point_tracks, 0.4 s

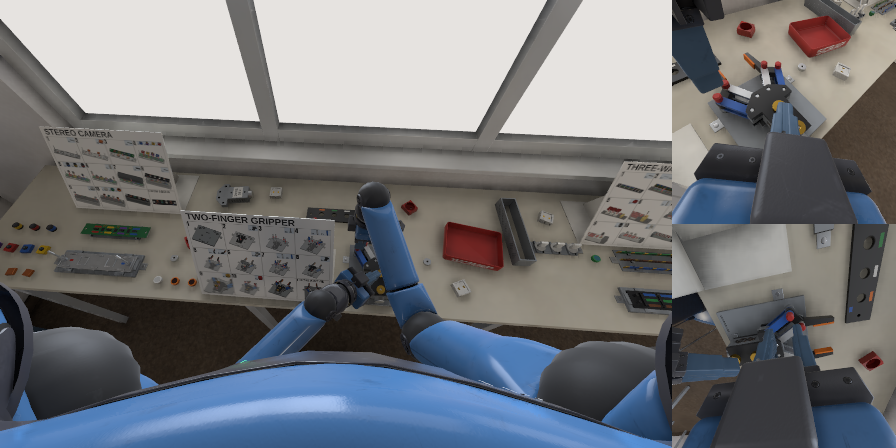R 73 51 844, -7 51 86, 8 -85 51, 26. L 113 152 803, 67 -18 72, 61 68 -41, 0. Base. Camera 886, 0 -51 -86
0: (365.3, 219.3, 0.742)
1: (358.5, 246.4, 0.833)
2: (359.0, 233.2, 0.856)
10: (347.4, 289.7, 0.717)
11: (375.9, 277.9, 0.799)
12: (371.3, 272.7, 0.807)
base: (0.000, 0.000, 0.000)

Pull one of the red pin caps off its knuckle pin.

0: (361.8, 221.1, 0.768)
1: (358.4, 247.2, 0.859)
2: (358.7, 234.3, 0.883)
10: (347.4, 287.8, 0.720)
11: (375.8, 276.2, 0.802)
12: (371.2, 271.0, 0.810)
